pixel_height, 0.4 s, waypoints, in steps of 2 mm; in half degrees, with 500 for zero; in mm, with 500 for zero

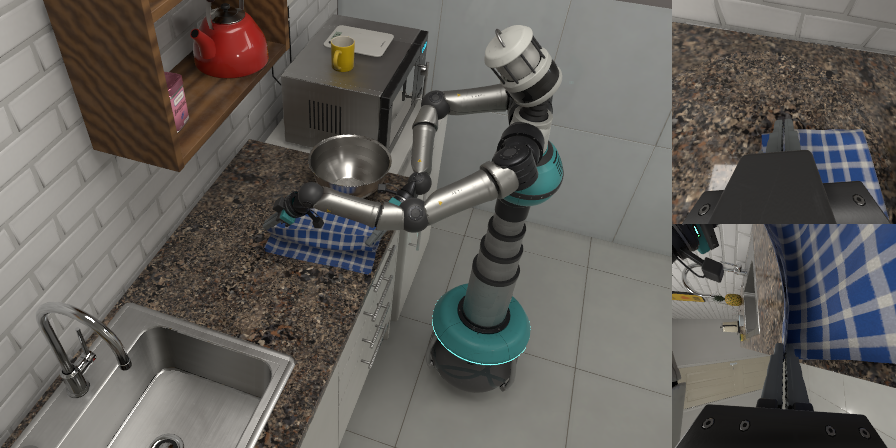R 100 1268 1226, -64 43 -64, 29 90 31, 3. L -193 1248 1280, -58 76 31, 25 -19 95, 2. Camera 2241, 0 70 72, 100 0 0

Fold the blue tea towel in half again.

R368251472504498496497 L265237479498497502502
